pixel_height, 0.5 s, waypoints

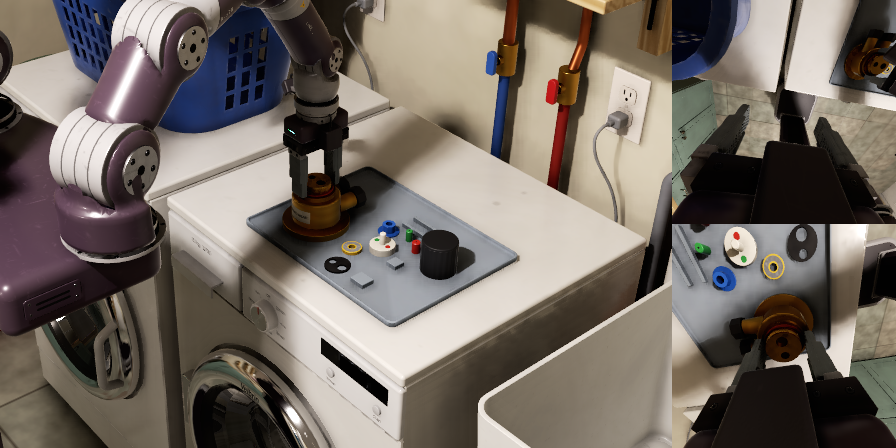R -14 944 1544, 0 100 0, -77 0 -64, 56. L -241 740 1666, 0 100 0, 65 0 -76, 94. Base. Camera 1031, 1 55 83, 100 -2 0

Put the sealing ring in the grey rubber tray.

R315156132500500500495 L176029292500500500500 B500500500
